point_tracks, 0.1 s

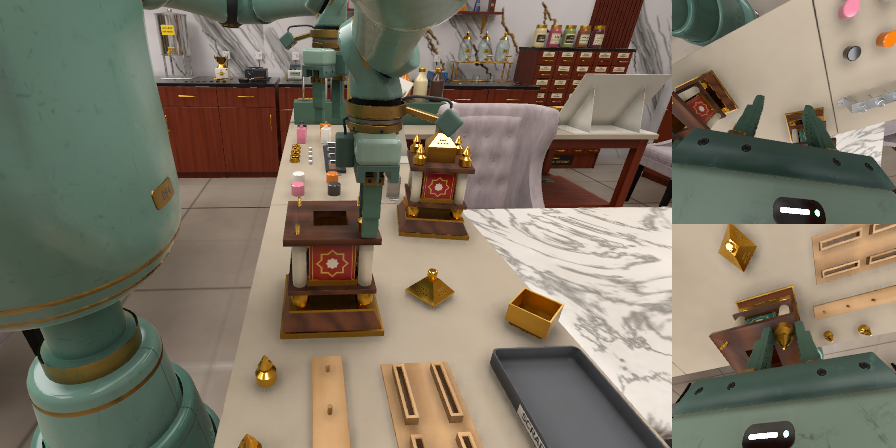R 42 -4 488, -2 89 45, 3 45 -89, 31. L -15 -221 750, -2 90 44, 52 -37 77, 54. Base. Camera 386, 2 -90 -44
0: (373.4, 128.0, 0.434)
1: (365.2, 211.7, 0.511)
2: (369.2, 228.9, 0.466)
10: (328.0, 47.8, 0.697)
11: (336.9, 111.0, 0.778)
12: (317.5, 116.2, 0.721)
base: (0.000, 0.000, 0.000)

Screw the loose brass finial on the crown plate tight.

0: (372.3, 128.3, 0.435)
1: (364.6, 212.3, 0.510)
2: (368.3, 228.5, 0.467)
